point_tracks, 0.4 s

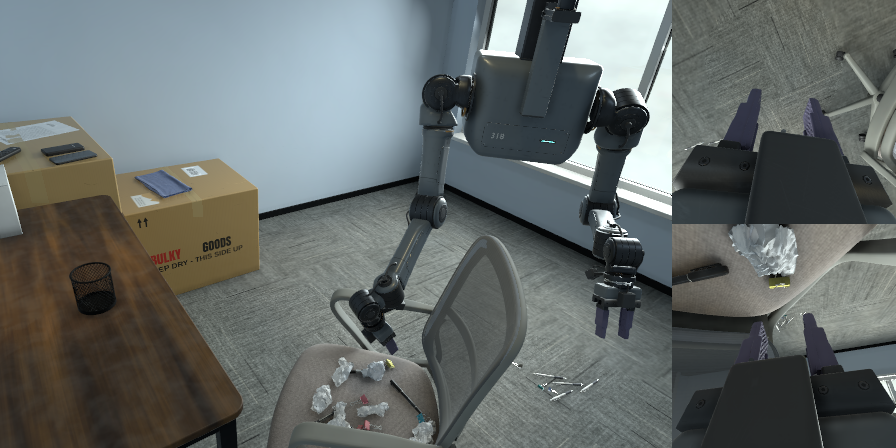R 156 360 1386, 38 66 65, -52 -42 74, 42. L 700 275 1172, -5 99 13, -100 -4 -5, 49. Base. Camera 1514, 6 -88 -46
0: (374.1, 321.9, 1.309)
1: (393.3, 349.4, 1.363)
2: (380.7, 336.7, 1.409)
10: (617.0, 285.5, 1.157)
11: (597.9, 331.1, 1.171)
12: (624.3, 331.9, 1.174)
base: (0.000, 0.000, 0.000)

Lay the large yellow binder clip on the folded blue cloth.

0: (374.8, 323.0, 1.312)
1: (394.0, 350.5, 1.366)
2: (381.5, 337.7, 1.413)
10: (617.1, 285.4, 1.158)
11: (598.1, 331.1, 1.171)
12: (624.5, 331.8, 1.175)
